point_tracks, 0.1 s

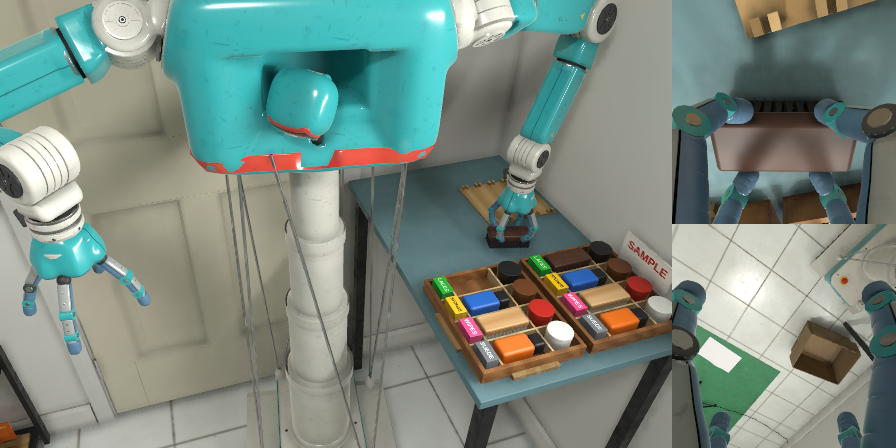R -330 105 745, 0 79 61, 99 -8 10, 126, tips 0 -73 123, 72 0 123, 0 72 123, -72 0 123. L 414 17 1338, 0 79 61, 68 -44 58, 59, tips 0 37 123, 37 0 123, 0 -36 123, -37 0 123. Base. Camera 864, 0 -79 -61
0: (59.4, 231.4, 0.672)
1: (28.6, 307.1, 0.738)
2: (142.8, 297.2, 0.753)
3: (0.000, -0.073, 0.123)
4: (0.072, 0.000, 0.123)
5: (0.000, 0.072, 0.123)
6: (-0.072, 0.000, 0.123)
10: (518.8, 188.1, 1.264)
11: (517.0, 222.5, 1.361)
12: (500.1, 237.6, 1.315)
13: (0.000, 0.037, 0.123)
14: (0.037, 0.000, 0.123)
15: (0.000, -0.036, 0.123)
16: (-0.037, 0.000, 0.123)
base: (0.000, 0.000, 0.000)

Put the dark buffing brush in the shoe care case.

0: (59.3, 231.6, 0.672)
1: (28.5, 307.3, 0.738)
2: (142.8, 297.4, 0.753)
10: (519.3, 186.1, 1.261)
11: (515.9, 222.1, 1.353)
12: (502.1, 234.4, 1.315)
13: (0.000, 0.022, 0.118)
14: (0.013, 0.000, 0.115)
15: (0.000, -0.014, 0.115)
16: (-0.013, 0.000, 0.115)
